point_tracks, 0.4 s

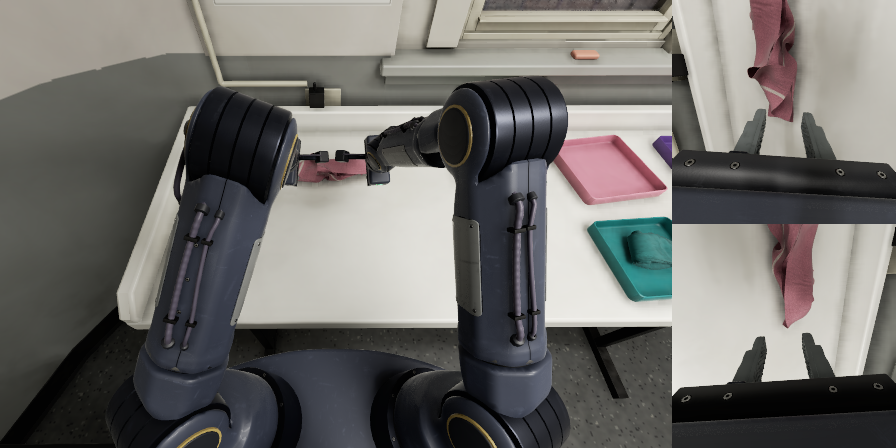R 90 -150 839, -6 -2 100, -8 -100 -2, 40. L -107 -149 840, 6 -2 100, -9 100 2, 40. Base. Head 0 56. Camera 747, 0 -56 -83
0: (377.8, 158.2, 0.719)
1: (369.9, 177.8, 0.839)
2: (368.2, 155.2, 0.838)
10: (284.6, 158.6, 0.720)
11: (293.6, 178.1, 0.840)
12: (295.5, 155.6, 0.839)
base: (0.000, 0.000, 0.000)
head: (0.001, 0.979)

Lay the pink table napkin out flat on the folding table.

0: (378.1, 158.2, 0.719)
1: (370.1, 177.8, 0.839)
2: (368.4, 155.3, 0.838)
10: (285.0, 158.6, 0.720)
11: (293.8, 178.1, 0.840)
12: (295.7, 155.6, 0.839)
base: (0.000, 0.018, 0.000)
head: (0.000, 0.979)
